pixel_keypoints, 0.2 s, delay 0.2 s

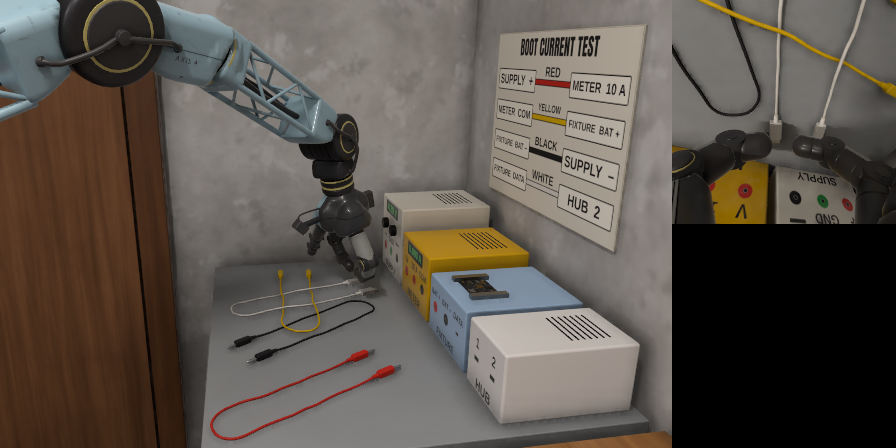R 36 94 1140, 18 89 43, -47 -31 83, 18, tips 0 -24 158, 30 125 157, 0 18 160, -30 125 157. Camera 1261, 0 -96 -28

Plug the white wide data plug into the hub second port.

R508498501523585504515575499t500502499i500500500m500500500r500500500
